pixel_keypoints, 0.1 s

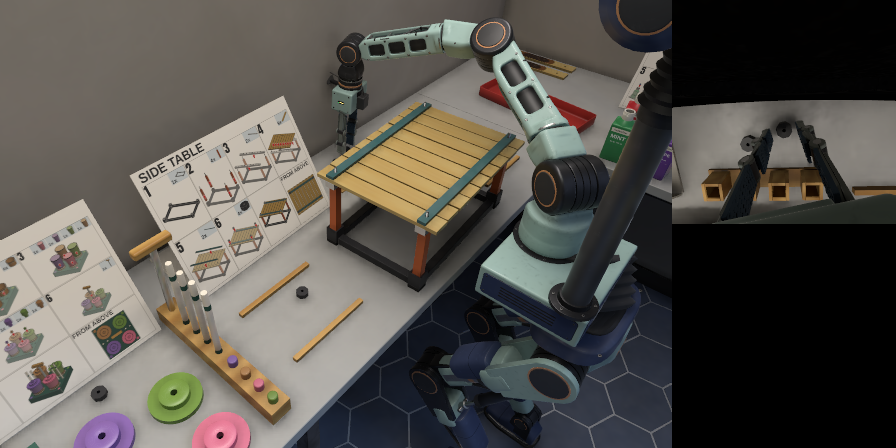R 29 -236 1519, -4 73 68, 48 -59 65, 42. Base. Camera 880, 0 -74 -67

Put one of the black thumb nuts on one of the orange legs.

R512326504503388504514373503
